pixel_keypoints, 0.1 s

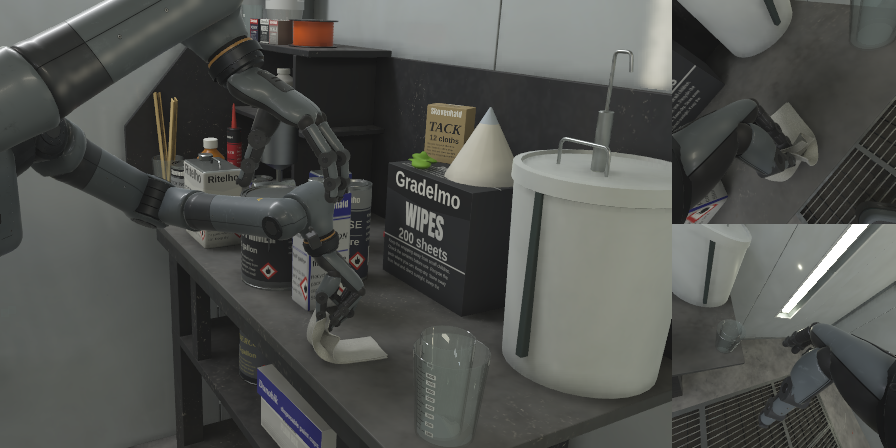R -54 -51 818, -3 95 30, 96 11 -25, 96, tips 17 -13 122, 29 106 123, 6 107 125, -18 107 121. L -9 180 1240, -32 94 14, -92 -27 -29, 0, tips 16 -29 124, 23 -42 122, 6 -43 122, -14 -43 56. Camera 598, 3 -95 -30

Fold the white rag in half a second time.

R456283500 L521554501493643500503647501t503478493i500505498m500505497r500500500
